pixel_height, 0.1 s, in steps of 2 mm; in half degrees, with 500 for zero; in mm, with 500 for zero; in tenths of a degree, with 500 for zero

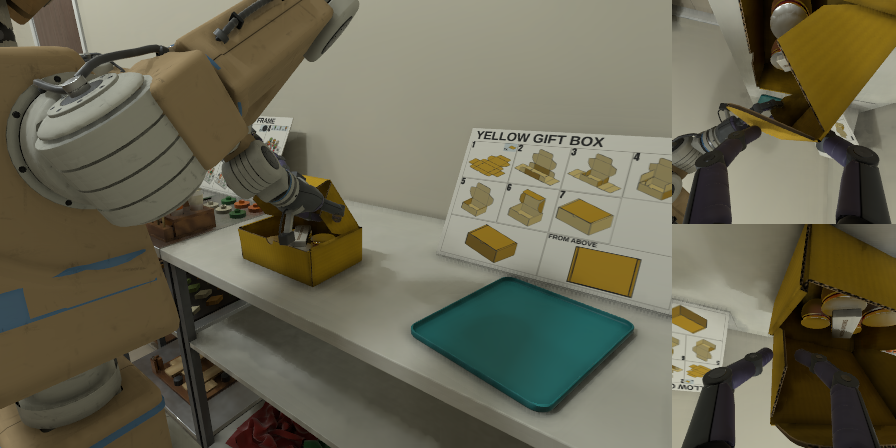R -27 252 754, 42 56 71, -89 11 44, 24, tips 0 -21 146, 0 20 147. L -131 185 847, 66 55 -51, 52 16 84, 53, tips 0 35 146, 0 -34 147. Base. Camera 1178, -1 33 94, 100 3 0

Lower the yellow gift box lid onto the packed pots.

R321221461498488508501t500500500i500500500 L276174496500500500497t500499500i500502499 B500500500
